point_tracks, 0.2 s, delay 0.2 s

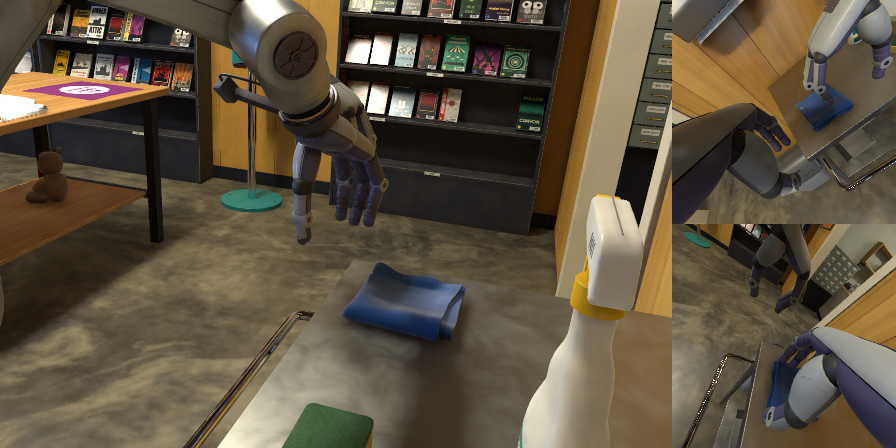R -11 -4 741, -6 93 37, 59 -27 77, 72, tips 16 7 137, 27 96 138, 6 96 138, -16 96 134. L -13 -86 895, -6 93 37, -94 -18 30, 44, tips 17 -21 137, 25 -81 138, 5 -82 138, -15 -82 134. Camera 1248, 6 -93 -36
0: (332.0, 123.7, 0.697)
1: (302.8, 230.5, 0.706)
2: (347.6, 210.7, 0.777)
3: (0.016, 0.007, 0.137)
4: (0.027, 0.096, 0.138)
5: (0.006, 0.096, 0.138)
6: (-0.016, 0.096, 0.134)
10: (330.8, 83.2, 0.851)
11: (306.5, 161.9, 0.905)
12: (346.8, 168.3, 0.886)
13: (0.017, -0.021, 0.137)
14: (0.025, -0.081, 0.138)
15: (0.005, -0.082, 0.138)
16: (-0.015, -0.082, 0.134)

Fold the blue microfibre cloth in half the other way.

0: (266.4, 98.9, 0.660)
1: (229.4, 209.1, 0.675)
2: (294.9, 195.5, 0.734)
4: (0.026, 0.096, 0.138)
5: (0.005, 0.097, 0.138)
10: (330.6, 83.1, 0.851)
11: (306.5, 161.8, 0.905)
12: (346.6, 168.2, 0.885)
16: (-0.014, -0.081, 0.134)
